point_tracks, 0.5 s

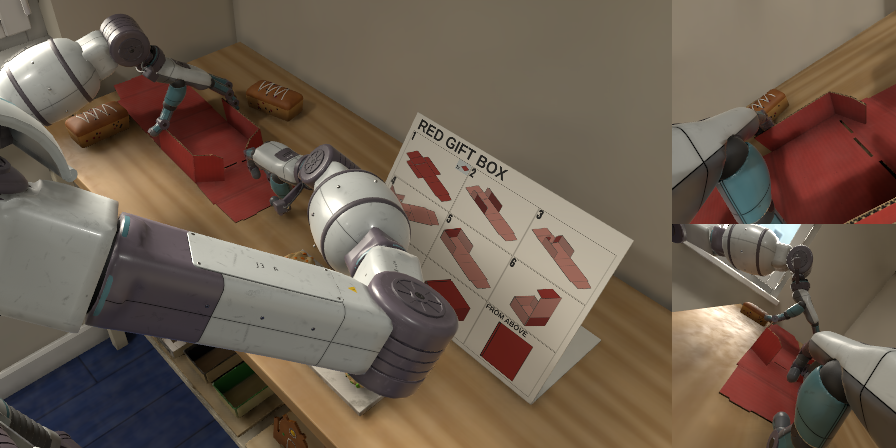R -143 -70 1400, -25 45 86, -55 -79 25, 30, tips 24 23 135, 24 93 136, 8 54 93. L -310 -227 1541, 2 78 63, -79 40 -47, 119, tips 21 45 130, 30 -151 138, 6 -150 142. Base. Camera 938, 0 -73 -68
0: (274.8, 157.6, 1.297)
1: (271.1, 198.3, 1.394)
2: (258.3, 179.1, 1.407)
3: (0.024, 0.023, 0.135)
4: (0.024, 0.093, 0.136)
5: (0.008, 0.054, 0.093)
10: (188.8, 72.9, 1.466)
11: (169.0, 132.1, 1.509)
12: (223.8, 111.8, 1.574)
13: (0.021, 0.045, 0.130)
14: (0.030, -0.151, 0.138)
15: (0.006, -0.150, 0.142)
base: (0.000, 0.000, 0.000)

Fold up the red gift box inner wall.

0: (275.5, 162.3, 1.307)
1: (271.9, 202.5, 1.403)
2: (259.0, 183.4, 1.416)
3: (0.023, 0.023, 0.135)
10: (184.2, 72.5, 1.481)
11: (168.2, 133.2, 1.519)
12: (222.6, 112.0, 1.582)
13: (0.021, 0.038, 0.135)
14: (0.029, -0.147, 0.141)
15: (0.006, -0.145, 0.144)
